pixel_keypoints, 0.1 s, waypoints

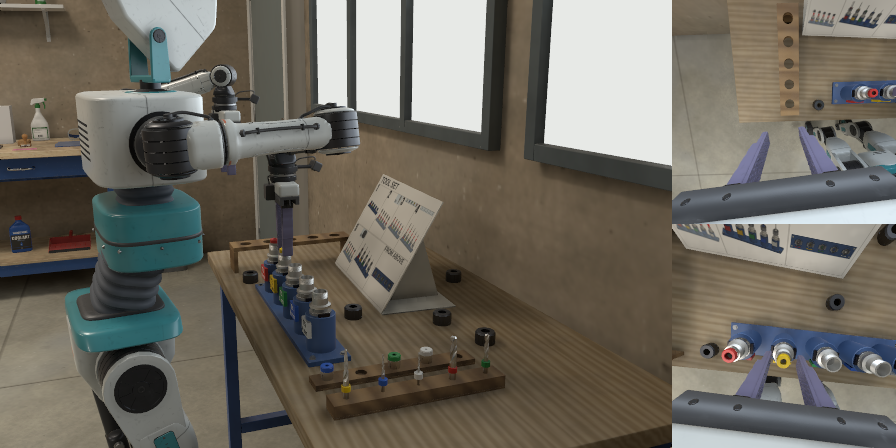R -123 58 1575, 1 97 24, 29 23 -93, 46. L -306 -156 1848, 1 97 24, 43 21 -88, 54. Base. Camera 580, -1 -97 -24

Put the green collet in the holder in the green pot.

R450451491450519491455528491 L390354501396420500388414500 B500500500
